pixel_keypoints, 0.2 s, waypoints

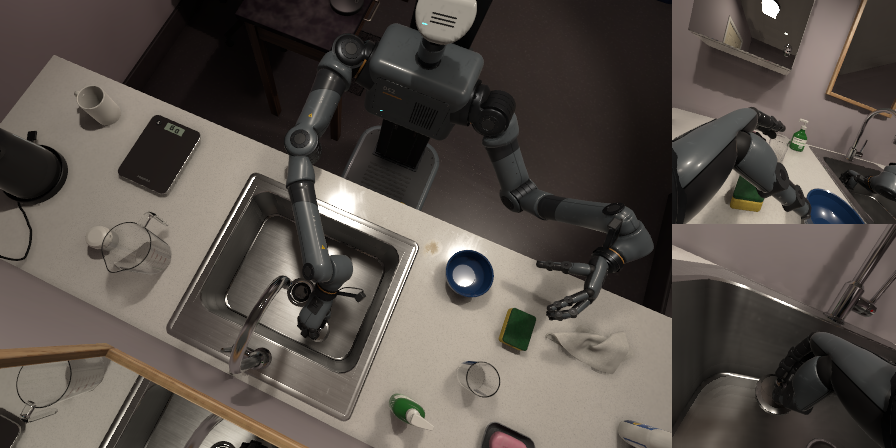R -52 305 1104, 2 59 80, -66 61 -44, 12, tips 16 31 123, 25 60 124, 6 58 124, -13 54 121. L 495 147 890, -91 17 39, 9 -82 57, 96, tips 17 13 122, 29 -106 123, 6 -107 125, -18 -107 121. Camera 1224, 0 -27 -96

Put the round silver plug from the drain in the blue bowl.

R480628495485649493479657497t502517495i499488496m500494498r500500500 L769584500
